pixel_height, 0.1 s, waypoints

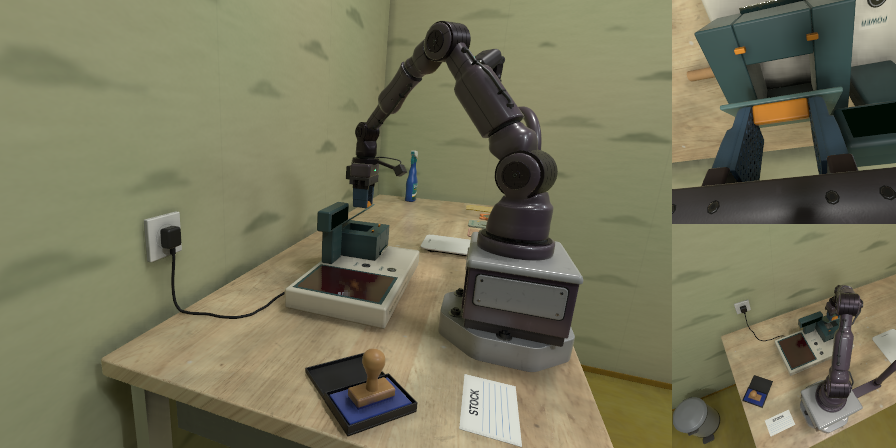R 80 198 1027, -1 100 0, -36 0 -93, 40. Camera 386, 1 25 97, 100 -4 0

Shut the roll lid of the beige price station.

R364205177500500500499
